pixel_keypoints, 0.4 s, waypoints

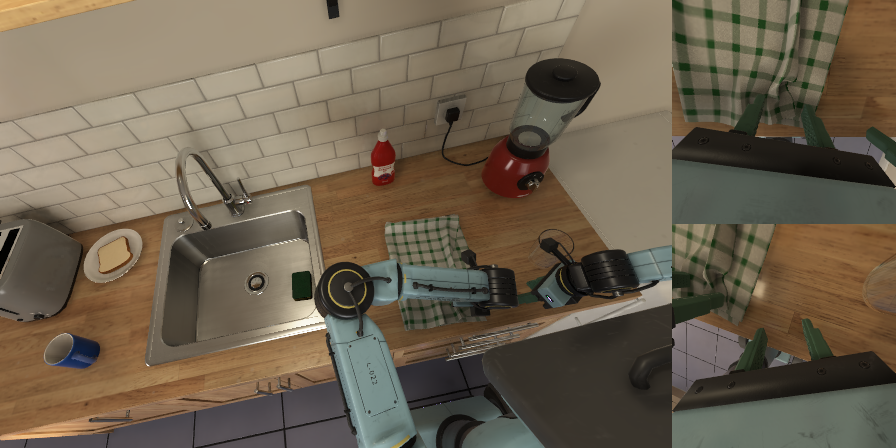R 471 168 774, -19 38 91, 77 -51 37, 50. L 330 193 794, 11 33 94, 99 -4 -10, 52. Camera 1773, -13 -52 -85

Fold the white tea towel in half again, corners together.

L644601494644610494614611494
